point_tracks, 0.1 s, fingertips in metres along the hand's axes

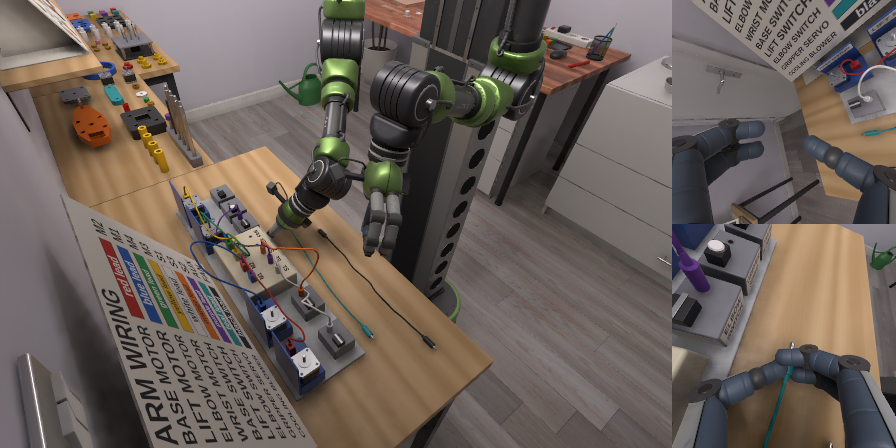R -138 -9 988, -36 15 92, 60 -72 36, 0, tips 0 -5 127, 12 1 127, -12 13 131. L 53 47 579, -15 98 -13, -11 12 99, 37, tips 0 27 129, 12 -26 131, -12 -27 130. Base. Camera 1502, 2 -72 -70
0: (293.2, 210.7, 0.878)
1: (278.2, 222.2, 0.985)
2: (283.3, 216.6, 0.992)
3 thumb: (0.000, -0.005, 0.127)
4 index: (0.012, 0.001, 0.127)
5 middle: (-0.012, 0.013, 0.131)
10: (381.8, 177.0, 0.595)
11: (367.1, 255.2, 0.607)
12: (374.8, 253.8, 0.551)
13 thumb: (0.000, 0.027, 0.129)
14 index: (0.012, -0.026, 0.131)
15 middle: (-0.012, -0.027, 0.130)
base: (0.000, 0.000, 0.000)

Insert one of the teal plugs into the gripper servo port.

0: (292.9, 204.6, 0.865)
1: (277.6, 216.8, 0.972)
2: (282.8, 211.2, 0.979)
3 thumb: (0.000, -0.003, 0.127)
4 index: (0.012, 0.002, 0.128)
5 middle: (-0.012, 0.002, 0.125)
10: (382.1, 176.7, 0.596)
11: (367.4, 254.9, 0.607)
12: (375.1, 253.5, 0.552)
14 index: (0.012, -0.026, 0.130)
